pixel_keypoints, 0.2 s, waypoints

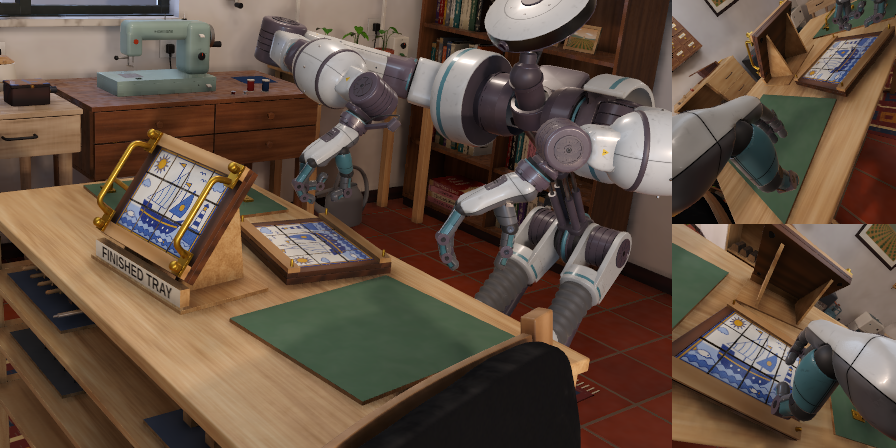R -30 -47 1980, -7 94 33, -89 8 -44, 20, tips 24 30 133, 25 87 135, 8 54 92. L 250 60 1648, -8 94 32, 100 6 6, 66, tips 21 -15 153, 30 -101 155, 5 -101 154. Base. Camera 693, 8 -94 -32

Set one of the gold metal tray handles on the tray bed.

R469380507474459507455462506t500500500i500499500m500500500 L647453500t500500500i500500500m500501500 B500500500
